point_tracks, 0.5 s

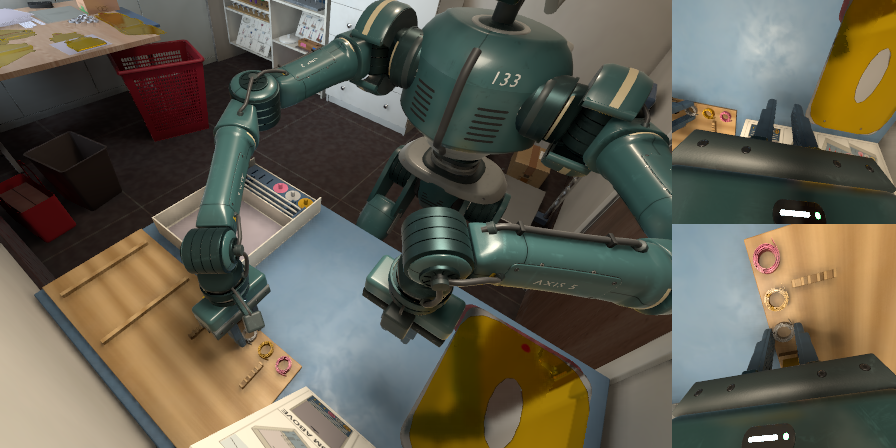R -157 192 580, 6 75 66, -60 56 -57, 28. L 90 151 473, -2 62 78, 80 48 -36, 22. Base. Camera 1371, 8 -67 -74
0: (228.2, 289.3, 0.500)
1: (256.8, 320.6, 0.594)
2: (236.3, 340.7, 0.566)
10: (414.6, 288.7, 0.379)
11: (409.7, 335.7, 0.465)
12: (384.4, 318.3, 0.480)
base: (0.000, 0.000, 0.000)

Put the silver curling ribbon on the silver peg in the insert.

0: (223.8, 273.1, 0.470)
1: (254.1, 309.3, 0.563)
2: (233.7, 328.6, 0.537)
10: (414.5, 288.9, 0.379)
11: (409.6, 335.8, 0.465)
12: (384.3, 318.4, 0.480)
